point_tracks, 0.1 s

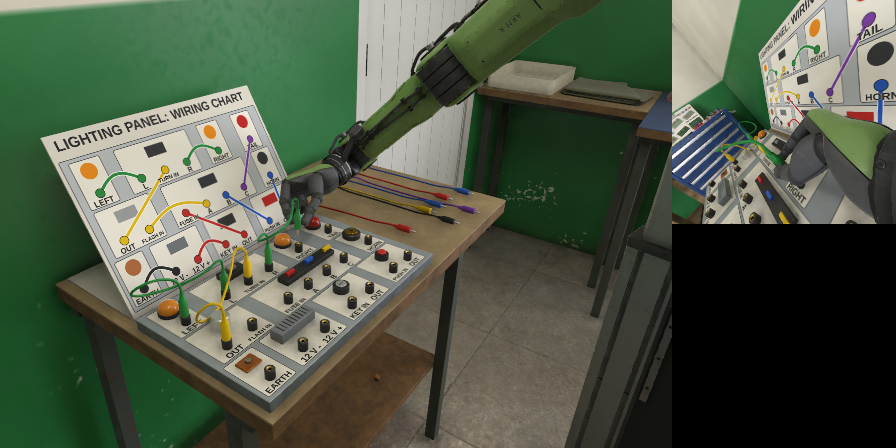R -68 -10 932, -4 77 -64, -100 -1 4, 1, tips 14 36 124, 16 59 125, 7 45 62, -10 44 55. Camera 1332, 1 -88 -47
0: (302.4, 170.1, 1.009)
1: (303.3, 217.4, 0.932)
2: (291.4, 217.3, 0.933)
3: (0.014, 0.036, 0.124)
4: (0.016, 0.059, 0.125)
5: (0.007, 0.045, 0.062)
6: (-0.010, 0.044, 0.055)

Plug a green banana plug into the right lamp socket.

0: (304.5, 174.6, 1.012)
1: (303.0, 222.2, 0.935)
2: (292.0, 221.9, 0.937)
3: (0.015, 0.044, 0.122)
4: (0.017, 0.050, 0.122)
6: (-0.010, 0.043, 0.056)
